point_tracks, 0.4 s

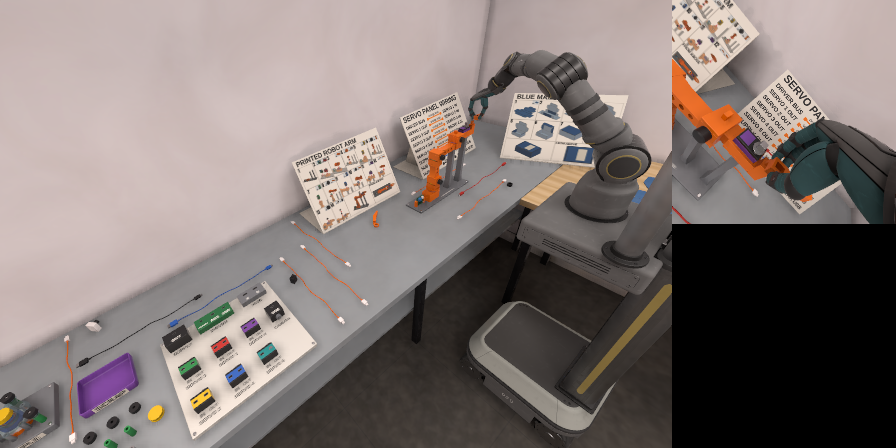R 559 -428 1221, 14 79 60, -64 -39 66, 11, tips 13 27 104, 19 51 105, 5 51 105. Base. Camera 785, -11 -78 -62
0: (480.3, 83.1, 1.148)
1: (479.6, 115.8, 1.211)
2: (472.2, 114.6, 1.231)
3: (0.013, 0.027, 0.104)
4: (0.019, 0.051, 0.105)
5: (0.005, 0.051, 0.105)
base: (0.000, 0.000, 0.000)

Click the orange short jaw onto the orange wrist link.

0: (477.7, 82.3, 1.156)
1: (474.7, 114.6, 1.224)
2: (470.2, 113.6, 1.237)
3: (0.013, 0.044, 0.098)
4: (0.018, 0.041, 0.102)
5: (0.004, 0.042, 0.101)
